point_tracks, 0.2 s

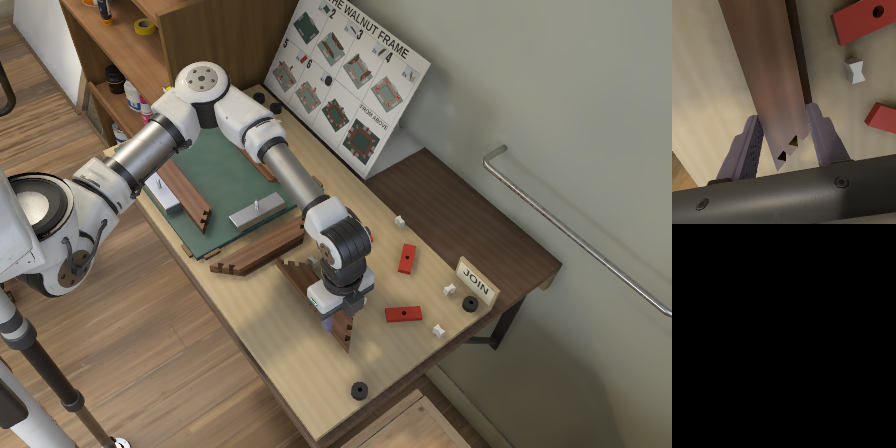R 5 170 1102, -4 63 78, 80 -44 40, 42. Base. Camera 1028, 5 -62 -78
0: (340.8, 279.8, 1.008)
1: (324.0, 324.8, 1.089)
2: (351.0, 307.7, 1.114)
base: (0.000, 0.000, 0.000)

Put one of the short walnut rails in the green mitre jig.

0: (341.6, 273.1, 0.992)
1: (326.7, 317.7, 1.075)
2: (349.6, 303.3, 1.096)
